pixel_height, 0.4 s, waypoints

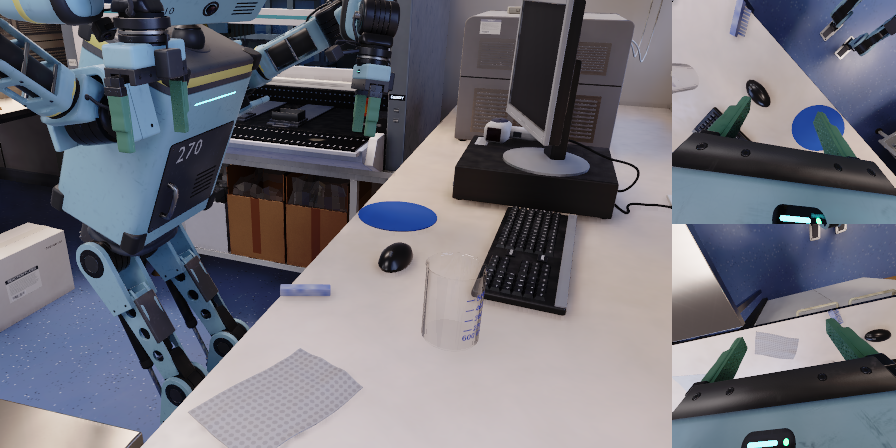R -248 193 769, 0 100 0, 35 0 94, 110. L 58 264 1112, -11 98 -17, -20 14 97, 88. Camera 514, 0 39 92, 100 -1 0

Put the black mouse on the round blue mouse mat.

R154132321 L388180159491449523500
